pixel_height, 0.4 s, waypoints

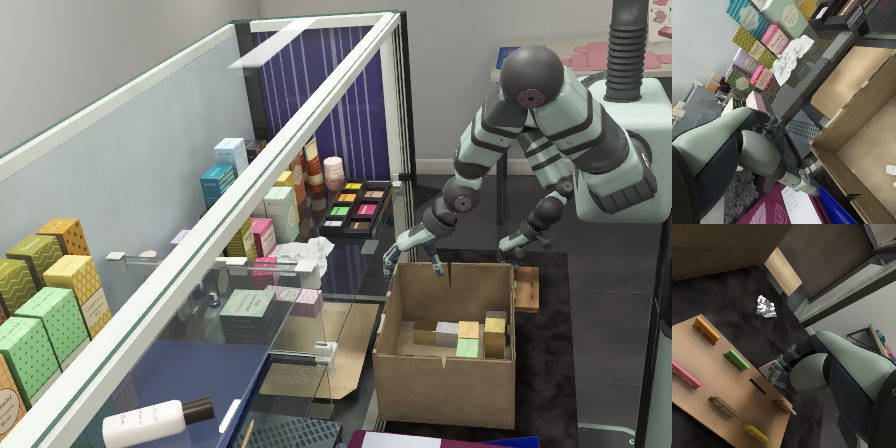R 369 1033 1598, 0 100 0, -97 0 25, 0, tips 12 32 104, 17 44 105, 3 43 105, -10 40 102. L 76 724 1147, -1 100 0, 97 1 -24, 81, tips 13 10 103, 18 -89 104, 3 -89 105, -11 -90 102. Base. Camera 1093, -5 46 88, 99 11 0

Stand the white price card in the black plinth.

R471241172500500500501t501507498i500496498m500497499r500500500 L414270368500500500500 B500500500
